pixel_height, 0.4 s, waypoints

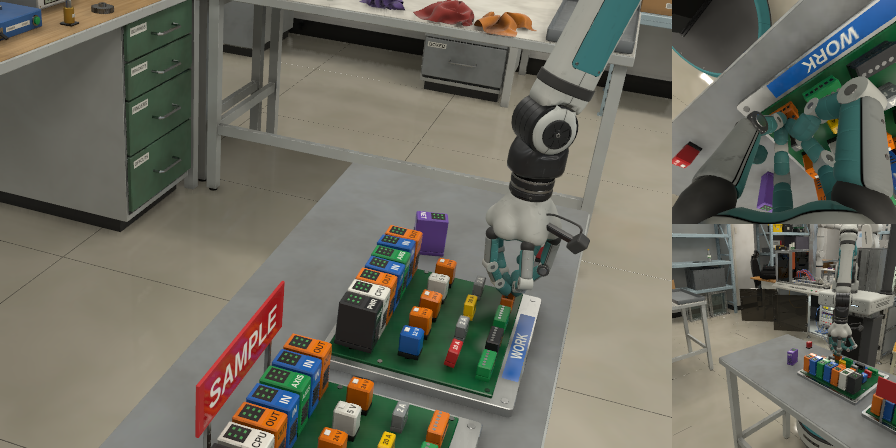R 308 643 1099, -1 100 0, -95 -1 33, 1, tips 0 -9 147, 26 -9 109, 6 5 146, -8 4 146, -25 -8 108. Base. Camera 685, 4 46 89, 100 -8 0

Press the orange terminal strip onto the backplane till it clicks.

R511285040500500499499t500503497i500500500m499501501r501501501l500501501
